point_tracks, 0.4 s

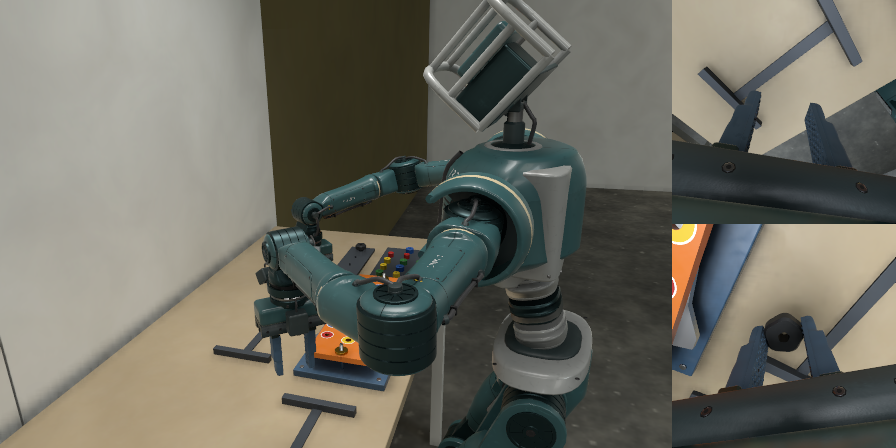R -64 166 1423, 3 94 33, -89 17 -41, 33. L -70 234 935, 4 94 33, 93 -15 33, 44. Base. Camera 699, -4 -94 -34
0: (307.9, 244.0, 1.383)
1: (319.6, 285.3, 1.434)
2: (300.7, 289.8, 1.412)
10: (289.0, 298.0, 0.895)
11: (311.4, 357.4, 0.946)
12: (275.2, 366.3, 0.925)
base: (0.000, 0.000, 0.000)

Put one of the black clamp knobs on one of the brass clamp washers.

0: (315.8, 251.1, 1.296)
1: (321.4, 295.9, 1.342)
2: (315.2, 298.7, 1.329)
10: (288.9, 298.1, 0.895)
11: (311.3, 357.5, 0.946)
12: (275.2, 366.4, 0.925)
